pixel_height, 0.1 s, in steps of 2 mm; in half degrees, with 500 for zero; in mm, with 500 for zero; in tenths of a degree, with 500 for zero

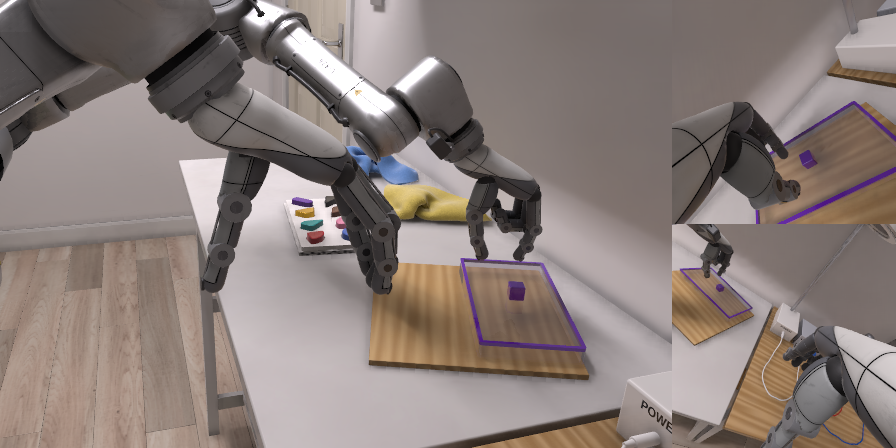R -27 213 445, 0 100 0, 99 0 14, 104, tips 9 -10 133, 25 112 135, 7 113 135, -11 113 131. L 230 345 790, 2 100 0, -100 2 2, 18, tips 15 -26 135, 16 -75 136, 7 -47 80, -11 -43 71. Base. Camera 1235, 1 37 93, 100 -2 0

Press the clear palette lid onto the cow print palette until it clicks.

R293267511500500500500i500500500r500500500 L516257443499507499499t500500500i499501499m500500500r500500500 B500500500
